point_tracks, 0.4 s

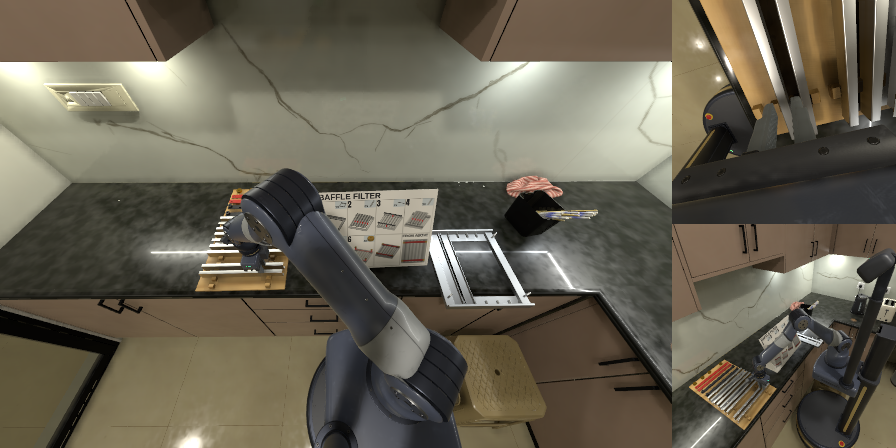R -264 151 793, 0 62 78, -3 -78 62, 19. Base. Head 0 52. Camera 786, 0 -62 -78
0: (250.2, 247.5, 0.699)
1: (259.3, 270.6, 0.781)
2: (261.3, 260.7, 0.805)
base: (0.000, 0.000, 0.000)
head: (0.000, 0.899)

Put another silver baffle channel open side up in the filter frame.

0: (252.6, 252.9, 0.720)
1: (261.2, 274.9, 0.802)
2: (263.1, 265.1, 0.826)
head: (-0.001, 0.898)
